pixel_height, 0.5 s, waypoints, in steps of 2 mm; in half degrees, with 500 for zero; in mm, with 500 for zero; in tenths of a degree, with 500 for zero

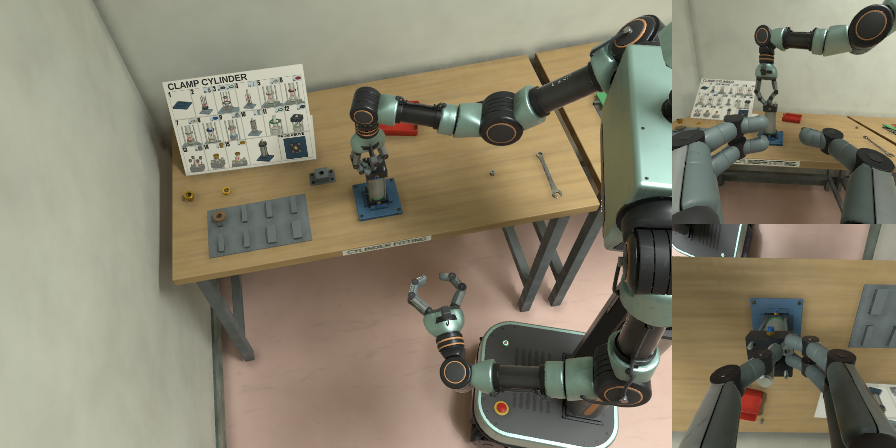R -22 1273 1008, 0 100 1, -98 0 -22, 1, tips 0 -10 146, 12 9 147, -12 9 146. L 112 1237 651, -17 -11 98, 99 0 17, 29, tips 0 24 129, 12 -23 131, -12 -23 131. Base. Camera 2317, -7 84 54, 100 9 0

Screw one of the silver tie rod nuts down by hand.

R368167522500580500499t500509496i500493497m500495498 L431274540500500500499t500501500i500500500m500500500 B500500500
